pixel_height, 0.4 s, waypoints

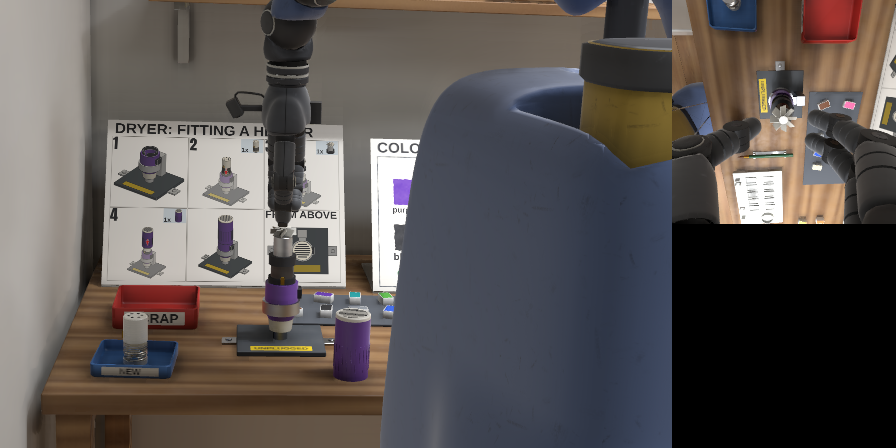R -61 370 1588, 0 100 5, -1 -5 100, 53, tips 0 -38 176, 15 37 178, -15 37 178. Camera 584, 1 24 97, 100 -4 0

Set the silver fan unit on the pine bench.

R282221188500500500499t500500501i500499500m500500500
